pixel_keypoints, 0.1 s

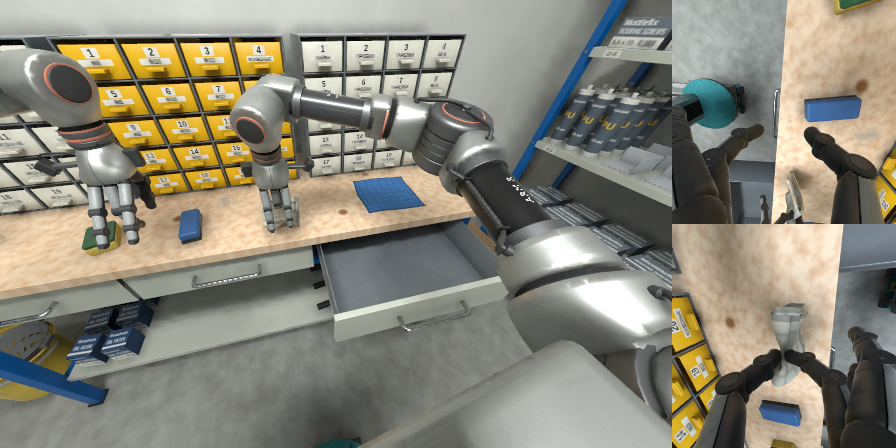R -153 -66 588, -8 50 86, 23 85 -47, 0, tips 0 -11 146, 23 78 145, 0 8 146, -23 86 142. L -407 -27 475, 0 75 66, -24 -65 72, 46, tips 0 33 145, 23 -102 129, 0 -31 147, -23 -103 129. Base. Camera 1309, 0 -75 -66

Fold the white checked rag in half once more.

R434419490441459496442465505t500513494i500500500m500485494r500503498 L270400501315465505301495495t500500500i500500500m500500500r500501500 B500500500
